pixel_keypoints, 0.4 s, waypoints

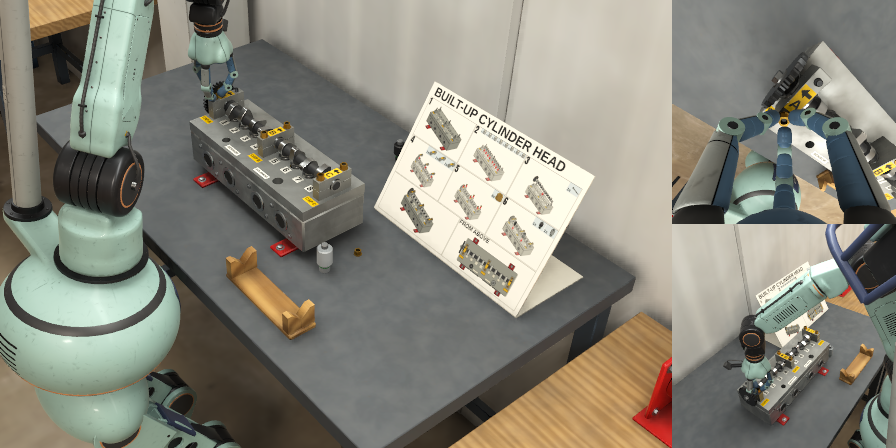R -267 -289 1924, -2 74 67, 75 45 -48, 13, tips 0 -14 147, 13 7 146, -12 8 146. Base. Camera 1988, 1 -78 -62

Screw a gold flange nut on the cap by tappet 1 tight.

R374228499369301493387298505t500498500i501501500m498501500
